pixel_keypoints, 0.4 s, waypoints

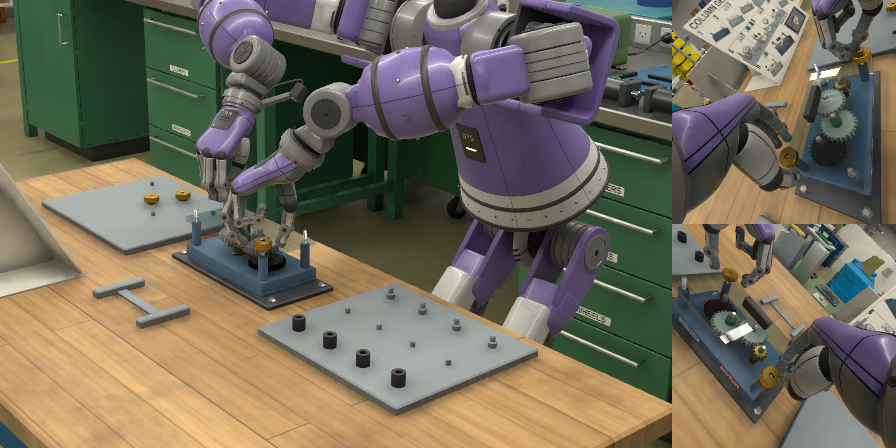R -172 -43 1771, -3 94 35, -52 28 -80, 0, tips 14 48 120, 23 58 124, 5 51 121, -11 43 56. L -105 18 1593, -1 94 34, 98 7 -17, 37, tips 16 -21 124, 24 -73 125, 6 -72 125, -10 -40 66. Base. Camera 662, 1 -94 -34

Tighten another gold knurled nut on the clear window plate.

R400348498403455498397461498t501489502i500505500m501511502r501499505 L426397500446520500408516500t500500500i500500500m500500500r500500500 B500500500
